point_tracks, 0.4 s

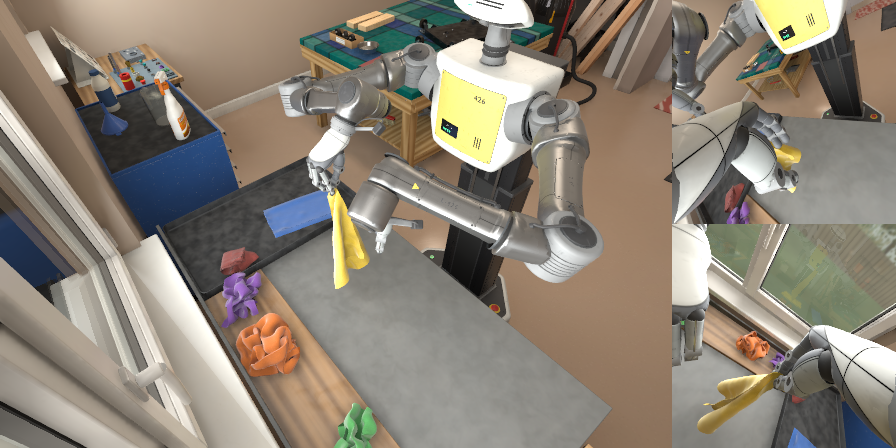R -14 -93 999, 7 70 71, -80 47 -37, 0, tips 17 44 135, 27 55 136, 7 53 137, -11 51 131. L 110 36 935, 7 69 72, -12 72 -68, 45, tips 14 -20 134, 24 -82 135, 6 -82 136, -11 -82 131. Base. Camera 1061, -7 -69 -72
0: (325.4, 147.7, 0.914)
1: (332.8, 185.0, 1.003)
2: (326.5, 188.4, 0.996)
3: (0.017, 0.044, 0.135)
4: (0.027, 0.055, 0.136)
5: (0.007, 0.053, 0.137)
6: (-0.011, 0.051, 0.131)
10: (381.3, 201.2, 0.849)
11: (380.1, 248.3, 0.913)
12: (381.1, 228.0, 0.957)
13: (0.014, -0.020, 0.134)
14: (0.024, -0.082, 0.135)
15: (0.006, -0.082, 0.136)
16: (-0.011, -0.082, 0.131)
base: (0.000, 0.000, 0.000)

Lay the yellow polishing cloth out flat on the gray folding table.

0: (325.7, 147.6, 0.913)
1: (333.0, 185.0, 1.003)
2: (326.7, 188.3, 0.995)
3: (0.020, 0.067, 0.125)
4: (0.022, 0.041, 0.131)
5: (0.006, 0.045, 0.132)
10: (392.5, 206.4, 0.822)
11: (394.2, 254.3, 0.886)
12: (387.3, 233.5, 0.931)
15: (0.006, -0.081, 0.136)
